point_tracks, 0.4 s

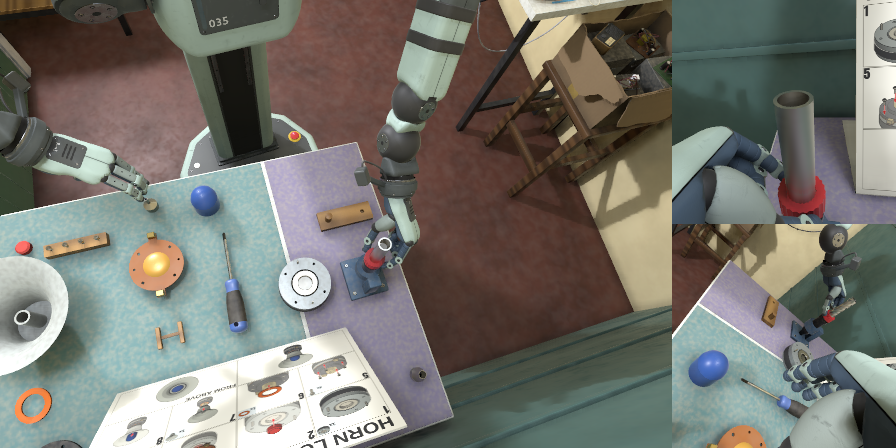R -354 -69 638, -10 35 93, 99 13 6, 81, tips 13 -10 103, 18 89 104, 3 89 105, -11 90 102. L 74 57 715, -53 70 48, -73 -66 16, 19, tips 13 -16 104, 13 -58 105, 5 -38 53, -8 -36 47. Base. Camera 807, 10 -34 -93
0: (71.6, 137.9, 0.526)
1: (76.9, 174.8, 0.635)
2: (142.4, 183.7, 0.641)
3: (0.013, -0.010, 0.103)
4: (0.018, 0.089, 0.104)
5: (0.003, 0.089, 0.105)
6: (-0.011, 0.090, 0.102)
10: (419.7, 206.6, 0.657)
11: (368.8, 248.0, 0.718)
12: (385.4, 263.0, 0.712)
13: (0.013, -0.016, 0.104)
14: (0.013, -0.058, 0.105)
15: (0.005, -0.038, 0.053)
16: (-0.008, -0.036, 0.047)
base: (0.000, 0.000, 0.000)

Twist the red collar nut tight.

0: (71.3, 137.7, 0.526)
1: (76.8, 174.7, 0.635)
2: (142.2, 183.5, 0.641)
10: (427.6, 216.2, 0.652)
11: (372.9, 250.8, 0.717)
12: (380.8, 262.0, 0.712)
13: (0.014, -0.034, 0.101)
14: (0.014, -0.041, 0.100)
15: (0.005, -0.037, 0.053)
